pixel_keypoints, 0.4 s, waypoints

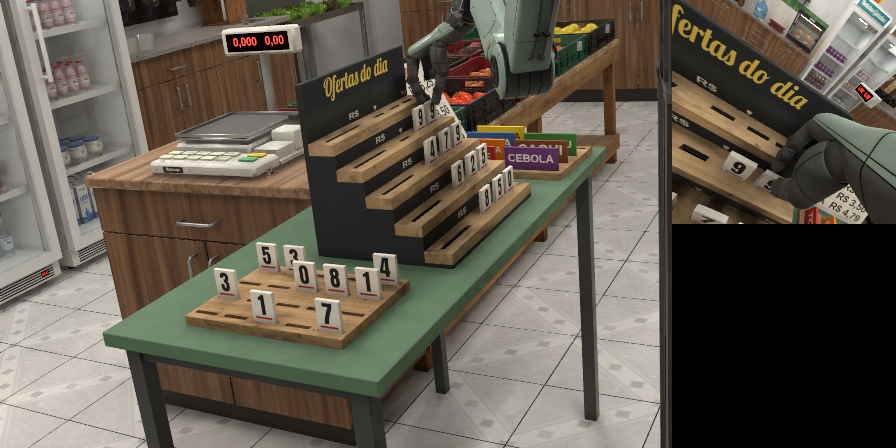R 204 -280 1904, 7 95 30, -80 -12 58, 9, tips 19 41 149, 31 69 151, 8 71 150, -14 51 67. Base. Camera 1391, -13 -94 -32

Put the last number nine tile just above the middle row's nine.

R590225500598308499585307501t500497500i499502500m500503500r500500500 B500500500
